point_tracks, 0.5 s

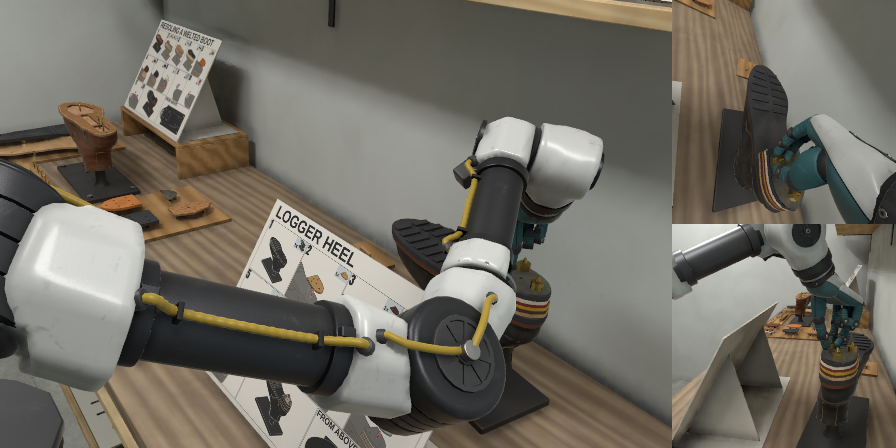R 235 60 856, -4 90 44, 5 -44 90, 8, tips 14 36 124, 24 59 125, 6 59 125, -10 40 61, -20 40 54. Base. Camera 658, 4 -90 -44
0: (517.1, 186.8, 0.804)
1: (504.6, 270.9, 0.844)
2: (500.7, 261.0, 0.869)
3: (0.014, 0.036, 0.124)
4: (0.024, 0.059, 0.125)
5: (0.006, 0.059, 0.125)
6: (-0.010, 0.040, 0.061)
7: (-0.020, 0.040, 0.054)
base: (0.000, 0.000, 0.000)

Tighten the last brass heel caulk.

0: (516.8, 186.6, 0.803)
1: (497.1, 267.2, 0.851)
2: (507.2, 263.8, 0.861)
3: (0.016, 0.049, 0.120)
4: (0.023, 0.052, 0.123)
5: (0.006, 0.053, 0.123)
6: (-0.010, 0.041, 0.057)
7: (-0.021, 0.041, 0.052)
